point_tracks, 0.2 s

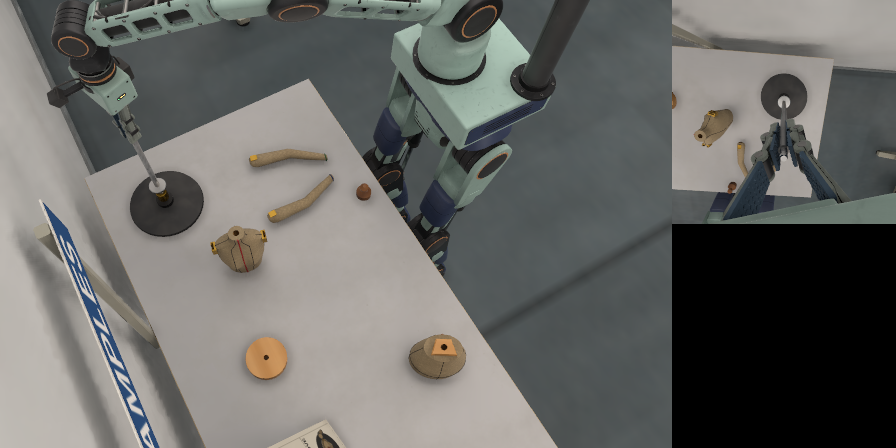R -410 -185 1209, -1 42 91, -75 -60 27, 10. Base. Camera 1344, 1 -42 -91
0: (108.5, 92.3, 1.100)
1: (133.0, 133.9, 1.205)
2: (123.1, 125.6, 1.212)
base: (0.000, 0.000, 0.000)

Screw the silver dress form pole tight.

0: (108.9, 92.6, 1.100)
1: (130.2, 133.7, 1.205)
2: (126.5, 126.3, 1.212)
